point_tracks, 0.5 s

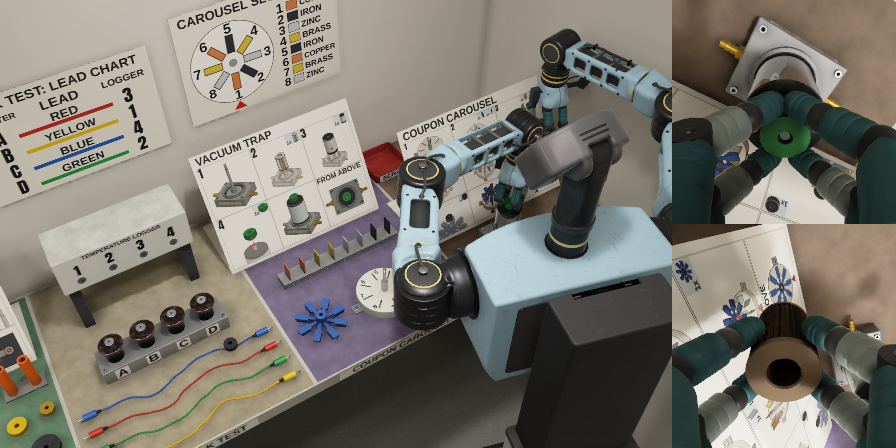R 504 -234 1728, 4 70 71, 27 68 -68, 20, tips 18 -19 130, 19 18 130, -19 19 130, -19 -19 130. L 413 -53 1686, 5 69 72, -51 63 -58, 0, tips 19 7 129, 19 -7 131, -19 -9 130, -19 10 130. Base. Camera 1315, -5 -70 -71
0: (551.8, 84.9, 1.643)
1: (539.4, 121.6, 1.742)
2: (547.2, 131.4, 1.714)
3: (0.018, -0.019, 0.130)
4: (0.019, 0.018, 0.130)
5: (-0.019, 0.019, 0.130)
6: (-0.019, -0.019, 0.130)
10: (516.8, 162.3, 1.600)
11: (508.4, 203.3, 1.681)
12: (511.5, 198.1, 1.692)
13: (0.019, 0.007, 0.129)
14: (0.019, -0.007, 0.131)
15: (-0.019, -0.009, 0.130)
16: (-0.019, 0.010, 0.130)
base: (0.000, 0.000, 0.000)

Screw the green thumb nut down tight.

0: (551.6, 84.9, 1.642)
1: (540.7, 123.3, 1.736)
2: (545.6, 129.5, 1.719)
3: (0.018, -0.012, 0.128)
4: (0.023, 0.007, 0.126)
5: (-0.015, 0.007, 0.126)
6: (-0.015, -0.007, 0.126)
10: (516.5, 162.4, 1.599)
11: (510.9, 207.2, 1.670)
12: (508.2, 194.6, 1.700)
13: (0.019, 0.019, 0.131)
14: (0.019, -0.021, 0.131)
15: (-0.019, -0.019, 0.131)
16: (-0.019, 0.018, 0.131)
